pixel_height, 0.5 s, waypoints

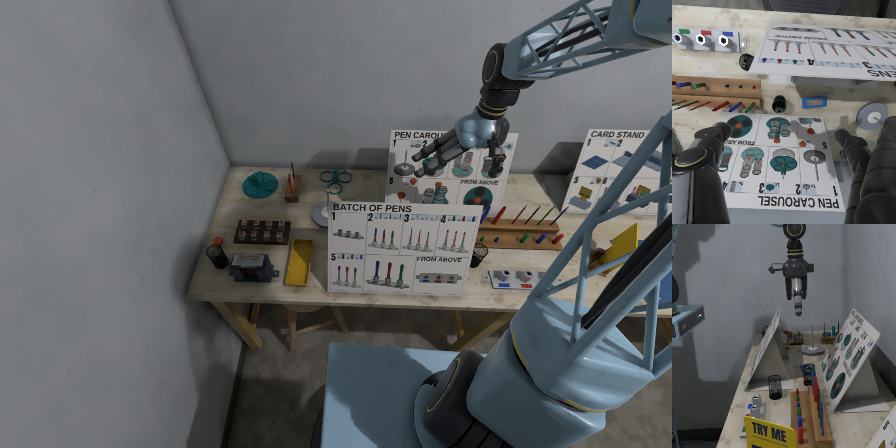R 344 576 603, 0 100 0, -100 0 4, 142, tips 0 -84 176, 30 124 157, 0 81 179, -30 124 157. Camera 897, 0 81 59, 100 0 0

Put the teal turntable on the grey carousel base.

R415159318503485500467t500514500i500500500m500479499r500500500
